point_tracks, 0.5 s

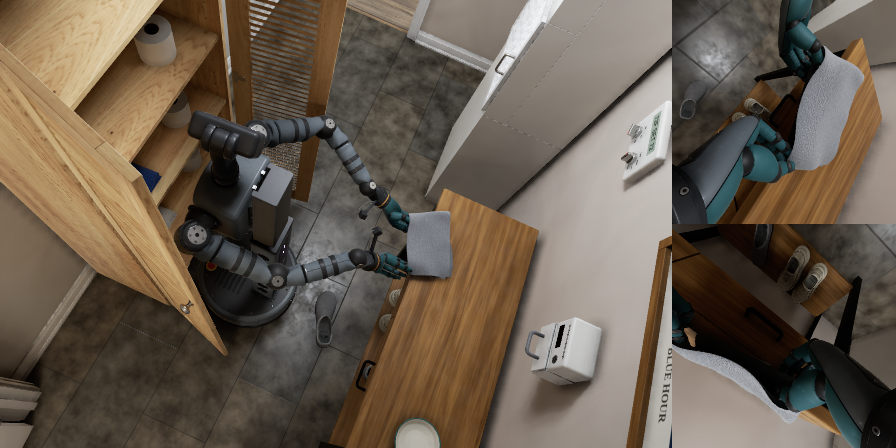R 284 9 1779, 90 36 -25, 3 52 85, 8, tips 16 40 121, 21 63 124, 4 63 124, -12 63 122, -27 65 109. L 240 148 1681, 91 38 16, 9 19 -98, 2, tips 15 -35 126, 22 -53 126, 4 -52 127, -13 -48 123, -28 -49 109. Camera 2402, 13 -37 -92
0: (383.5, 213.4, 1.810)
1: (414.9, 223.4, 1.767)
2: (414.1, 227.4, 1.791)
3: (0.016, 0.040, 0.121)
4: (0.021, 0.063, 0.124)
5: (0.004, 0.063, 0.124)
6: (-0.012, 0.063, 0.122)
7: (-0.027, 0.065, 0.109)
10: (374.2, 253.6, 1.662)
11: (406.9, 267.8, 1.670)
12: (405.4, 265.9, 1.692)
13: (0.015, -0.035, 0.126)
14: (0.022, -0.053, 0.126)
15: (0.004, -0.052, 0.127)
16: (-0.013, -0.048, 0.123)
17: (-0.028, -0.049, 0.109)

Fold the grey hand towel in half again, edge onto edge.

0: (390.0, 209.3, 1.769)
1: (421.7, 222.5, 1.747)
2: (420.3, 225.0, 1.765)
3: (0.016, 0.045, 0.120)
4: (0.021, 0.058, 0.123)
5: (0.004, 0.059, 0.124)
6: (-0.012, 0.059, 0.122)
7: (-0.027, 0.061, 0.109)
10: (374.2, 253.6, 1.661)
11: (406.8, 267.7, 1.671)
12: (405.5, 266.0, 1.690)
13: (0.017, -0.056, 0.119)
14: (0.020, -0.040, 0.121)
15: (0.004, -0.046, 0.123)
16: (-0.013, -0.047, 0.122)
17: (-0.028, -0.050, 0.109)
